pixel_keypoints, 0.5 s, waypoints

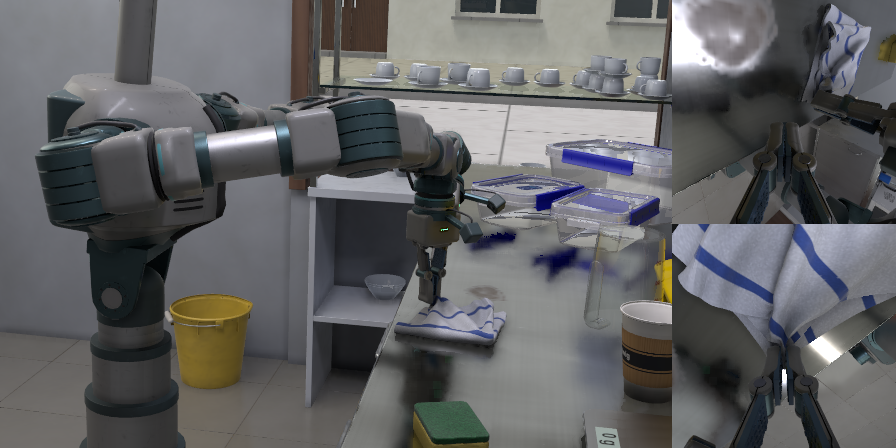R 150 110 1572, -3 97 23, -82 11 -56, 2. L 175 56 1674, -14 84 -53, -10 -54 -83, 0. Base. Camera 501, 3 -97 -24

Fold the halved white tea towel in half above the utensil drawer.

R596492500601598503583603497 L607461500601543500601552500 B500500500
